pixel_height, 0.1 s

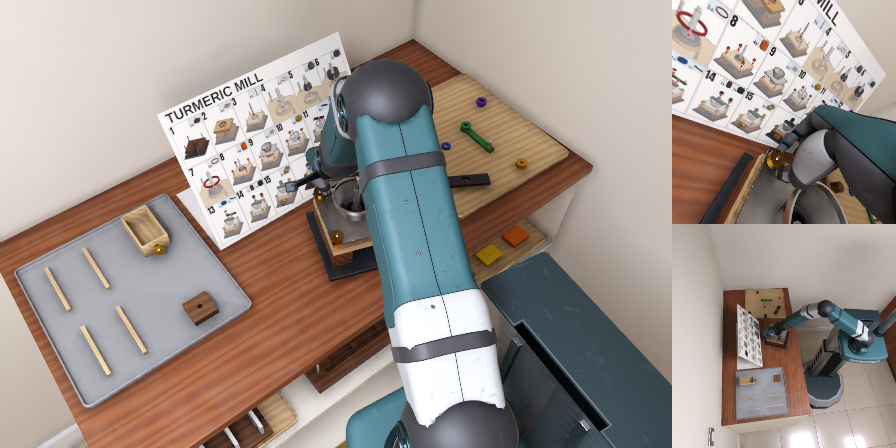R -42 928 820, 1 100 0, -23 0 97, 4, tips 4 33 122, 17 61 125, 7 43 70. Base. Camera 1029, -1 78 62, 100 1 0

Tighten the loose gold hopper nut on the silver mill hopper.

R319189102500500500505t511493502i499504499m500500500 B500500500
